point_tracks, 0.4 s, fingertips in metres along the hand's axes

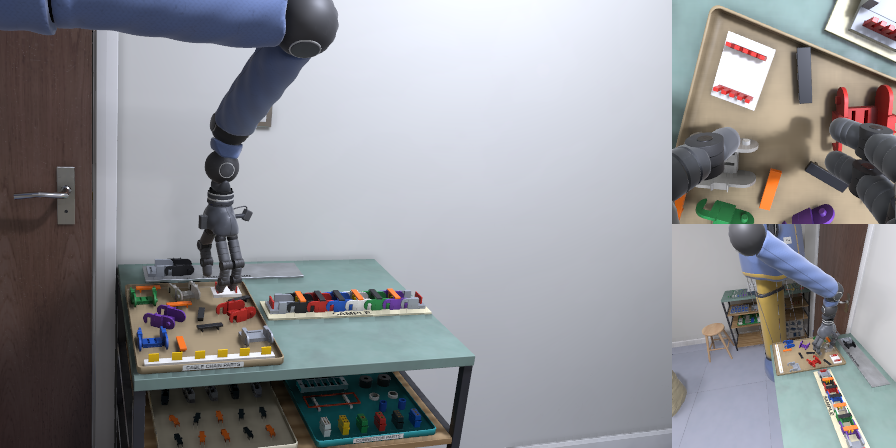R -280 121 1734, -9 95 29, 58 29 -76, 73, tips 0 -48 176, 15 47 178, -15 47 178. Base. Camera 717, 10 -95 -29
0: (218.2, 226.2, 1.699)
1: (207.0, 268.1, 1.769)
2: (225.2, 281.7, 1.699)
3 thumb: (0.000, -0.048, 0.176)
4 index: (0.015, 0.047, 0.178)
5 middle: (-0.015, 0.047, 0.178)
base: (0.000, 0.000, 0.000)

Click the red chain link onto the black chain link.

0: (237.8, 237.9, 1.640)
1: (223.2, 281.1, 1.707)
2: (246.7, 295.0, 1.643)
3 thumb: (0.000, -0.048, 0.177)
base: (0.000, 0.000, 0.001)
